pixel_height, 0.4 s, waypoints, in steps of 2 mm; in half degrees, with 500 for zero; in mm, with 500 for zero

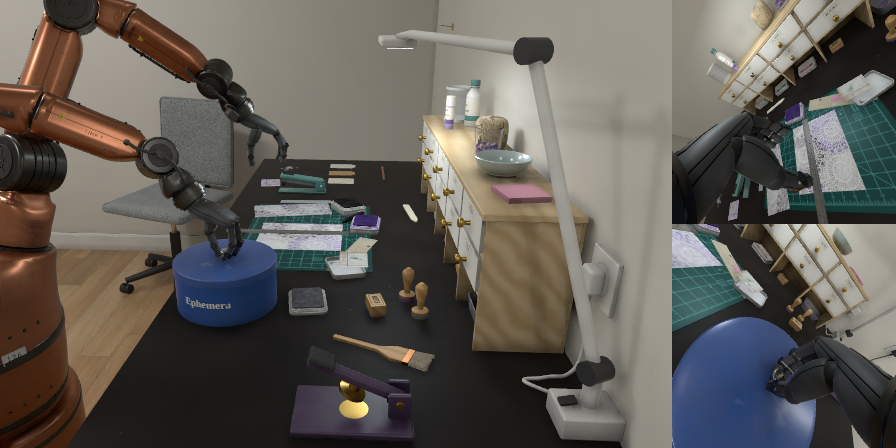R -212 430 981, 1 100 4, 100 -1 -8, 10, tips 13 26 105, 18 49 106, 4 48 105, -10 42 103. L -159 319 1259, 0 100 0, -91 0 -42, 59, tips 13 -4 105, 18 -75 106, 3 -75 105, -11 -75 103. Camera 1291, 0 35 93, 100 -1 0

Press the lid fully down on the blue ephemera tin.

R224255425500500500490t504518494i499487495m500495497r500500500 L266159486500500500501t500500500i500500500m500500500r500500500
